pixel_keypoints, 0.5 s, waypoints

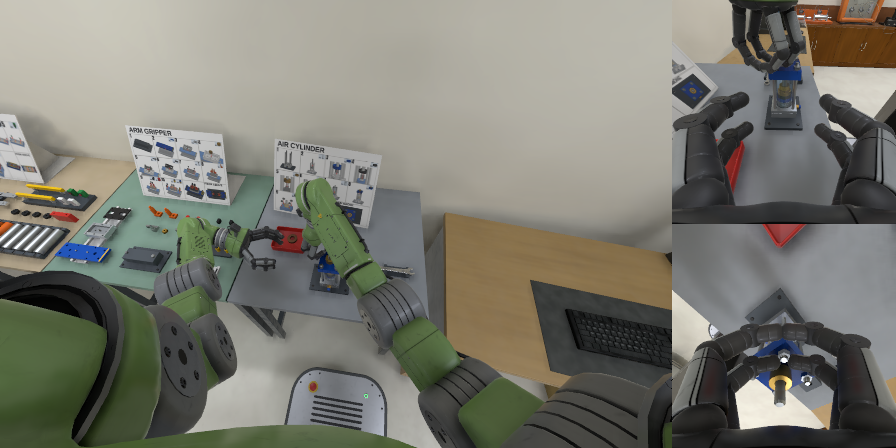R -50 82 794, 0 59 81, 70 -58 42, 0, tips 18 -7 130, 18 5 130, -18 11 131, -18 -12 131. L -193 86 780, 96 26 13, -14 80 -58, 72, tips 18 44 147, 18 -44 147, -18 -43 147, -18 44 146. Base. Camera 843, 0 -59 -81

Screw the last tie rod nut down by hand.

R486502505485534510491534499t500507496i500489493m500486493r500513493 L401525500435556504443523497t500500500i500500500m500500500r500500501 B500500500
